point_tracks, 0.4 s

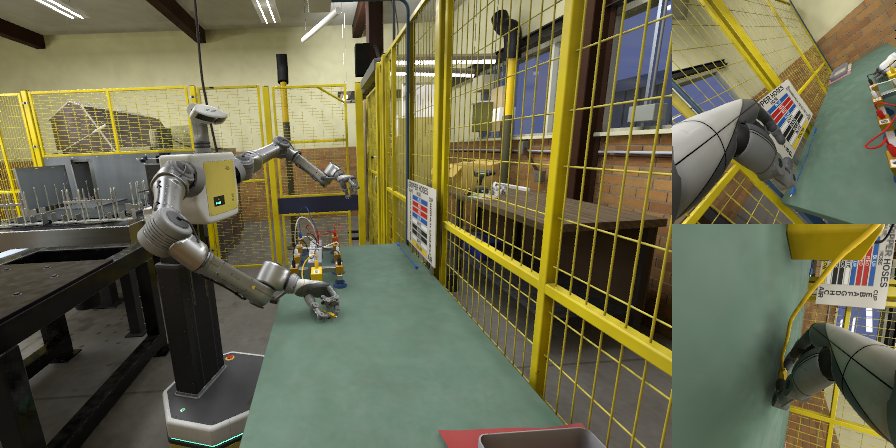R -10 285 1059, 59 66 -46, 74 -21 63, 5, tips 17 34 123, 18 65 125, 7 47 81, -11 43 72. L 86 -146 1784, 32 93 -20, -49 34 81, 12, tips 16 -31 122, 18 -71 124, 7 -47 80, -11 -43 72. Base. Camera 1369, -4 -97 -22
0: (310.4, 285.5, 1.115)
1: (328.7, 315.9, 1.051)
2: (334.7, 312.8, 1.067)
3: (0.017, 0.034, 0.123)
4: (0.018, 0.065, 0.125)
5: (0.007, 0.047, 0.081)
6: (-0.011, 0.043, 0.072)
10: (344.0, 174.7, 1.807)
11: (349.8, 196.5, 1.797)
12: (353.0, 194.1, 1.771)
13: (0.016, -0.031, 0.122)
14: (0.018, -0.071, 0.124)
15: (0.007, -0.047, 0.080)
16: (-0.011, -0.043, 0.072)
base: (0.000, 0.000, 0.000)

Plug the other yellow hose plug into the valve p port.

0: (310.4, 282.7, 1.111)
1: (329.1, 312.8, 1.050)
2: (334.0, 310.4, 1.062)
3: (0.018, 0.043, 0.120)
4: (0.020, 0.056, 0.121)
5: (0.007, 0.047, 0.079)
6: (-0.011, 0.043, 0.070)
10: (344.3, 174.8, 1.806)
11: (350.0, 196.6, 1.796)
12: (353.3, 194.2, 1.770)
15: (0.007, -0.047, 0.079)
16: (-0.011, -0.043, 0.071)
